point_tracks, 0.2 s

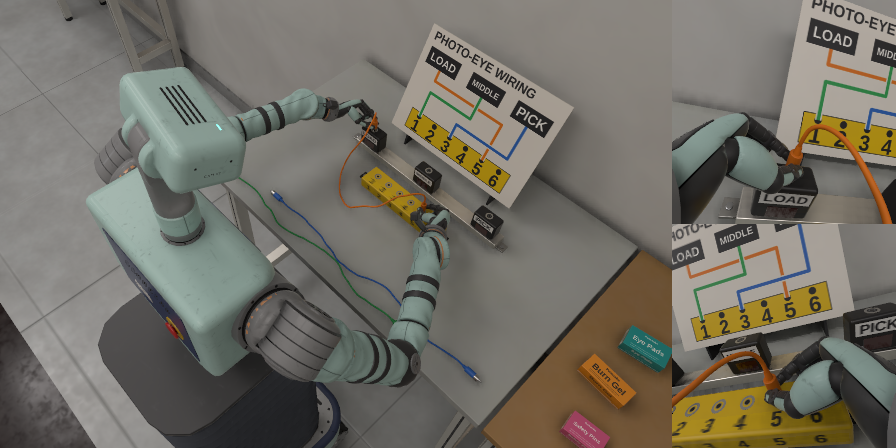R 226 -38 1427, -41 -35 84, 90 -33 30, 1, tips 15 30 104, 15 50 105, 5 37 52. L 102 -273 1533, 75 64 19, -49 72 -49, 1, tips 15 -31 104, 14 -51 106, 5 -38 52. Base. Camera 1212, 0 -56 -83
0: (450.8, 224.7, 1.326)
1: (419.8, 209.6, 1.424)
2: (426.9, 206.9, 1.430)
3: (0.015, 0.030, 0.104)
4: (0.015, 0.050, 0.105)
5: (0.005, 0.037, 0.052)
10: (339.6, 93.8, 1.511)
11: (370.3, 126.1, 1.528)
12: (373.8, 121.2, 1.538)
13: (0.015, -0.031, 0.104)
14: (0.014, -0.051, 0.106)
15: (0.005, -0.038, 0.052)
base: (0.000, 0.000, 0.000)

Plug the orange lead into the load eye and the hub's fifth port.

0: (450.5, 223.9, 1.325)
1: (419.7, 209.1, 1.423)
2: (426.3, 206.6, 1.429)
3: (0.016, 0.055, 0.092)
4: (0.018, 0.024, 0.092)
10: (340.1, 93.2, 1.510)
11: (370.7, 125.5, 1.528)
12: (374.1, 121.0, 1.538)
13: (0.016, -0.056, 0.091)
14: (0.018, -0.022, 0.091)
